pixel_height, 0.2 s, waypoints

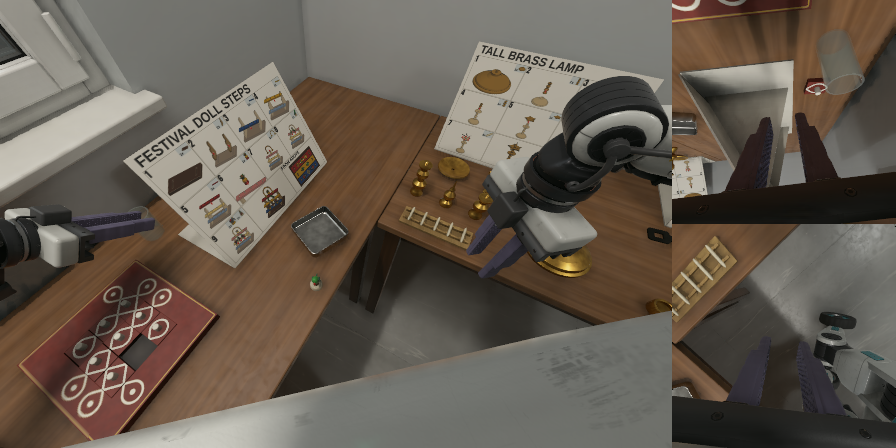R 245 405 216, -1 100 0, 19 0 -98, 32. L -400 450 329, 34 66 68, -90 0 44, 28. Base. Head -11 54. Camera 583, 0 81 58, 100 0 0

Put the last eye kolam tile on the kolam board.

R481259178 L143210135505498498500 B500500500
